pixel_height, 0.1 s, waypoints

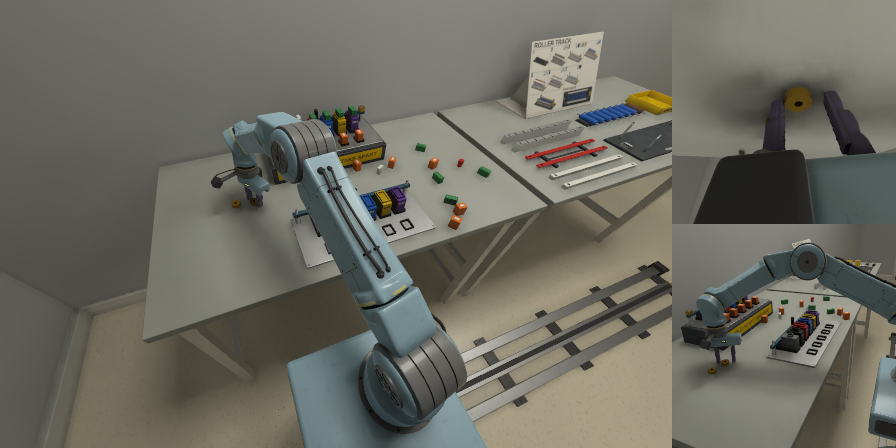R -275 592 613, -11 99 -12, 77 1 -64, 40. Base. Head -20 50. Camera 615, 0 77 64, 100 0 0

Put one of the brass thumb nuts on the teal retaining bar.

R250197018499500501500
